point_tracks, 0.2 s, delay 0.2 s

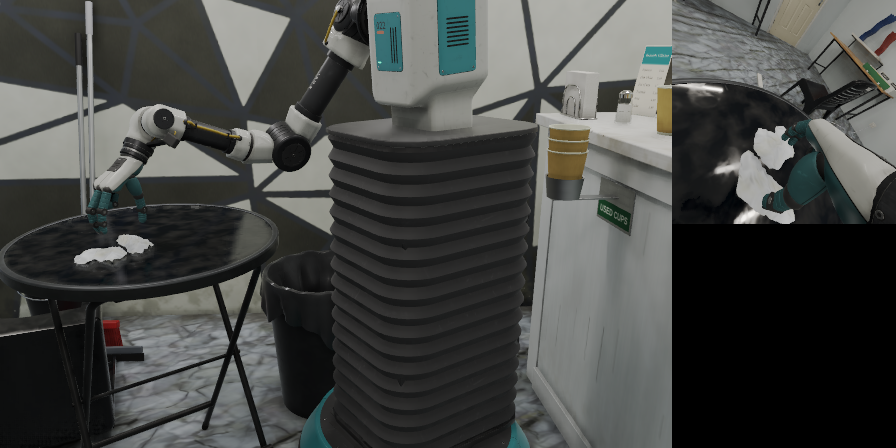R -456 -4 1276, 3 96 27, -62 23 -75, 83, tips 15 -2 124, 24 96 125, 7 96 125, -10 40 66, -21 39 60. Base. Camera 1119, -1 -96 -29
0: (113.8, 165.6, 1.243)
1: (142.0, 215.9, 1.314)
2: (99.0, 226.9, 1.237)
3: (0.015, -0.002, 0.124)
4: (0.024, 0.096, 0.125)
5: (0.007, 0.096, 0.125)
6: (-0.010, 0.040, 0.066)
7: (-0.021, 0.039, 0.060)
base: (0.000, 0.000, 0.000)

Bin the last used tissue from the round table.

0: (109.7, 169.1, 1.231)
1: (137.5, 220.1, 1.302)
2: (92.2, 230.4, 1.227)
3: (0.015, -0.003, 0.124)
